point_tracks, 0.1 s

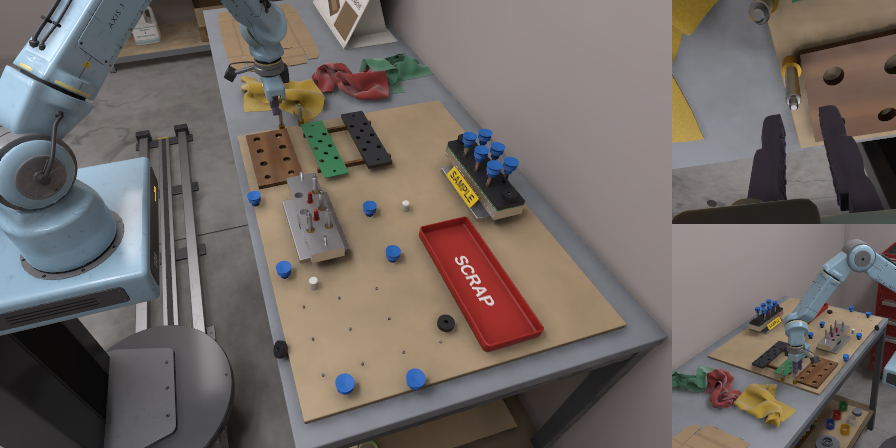R -154 -297 1104, 1 69 73, 27 70 -66, 23. Base. Camera 683, -2 -68 -73
0: (266.7, 56.8, 1.016)
1: (271.2, 98.8, 1.118)
2: (274.3, 107.7, 1.090)
base: (0.000, 0.000, 0.000)

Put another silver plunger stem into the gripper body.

0: (271.6, 62.7, 1.027)
1: (275.7, 103.8, 1.128)
2: (278.9, 112.5, 1.101)
